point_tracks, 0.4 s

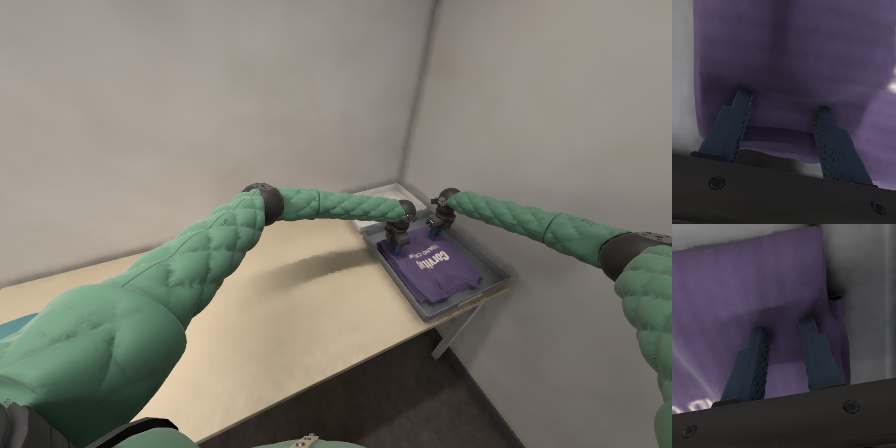R 450 51 1028, -1 72 70, 92 -26 28, 26. L 246 105 966, -1 73 69, 38 64 -67, 50. Base. Camera 744, 0 -75 -66
0: (441.9, 214.6, 0.945)
1: (428.9, 235.4, 1.022)
2: (436.9, 232.7, 1.035)
10: (397.6, 227.6, 0.884)
11: (396.6, 253.3, 0.943)
12: (387.7, 241.8, 0.989)
base: (0.000, 0.000, 0.000)

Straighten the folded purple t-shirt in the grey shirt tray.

0: (440.2, 215.6, 0.945)
1: (427.3, 236.5, 1.021)
2: (435.4, 233.7, 1.035)
10: (397.6, 228.3, 0.886)
11: (396.3, 253.8, 0.946)
12: (387.6, 242.3, 0.992)
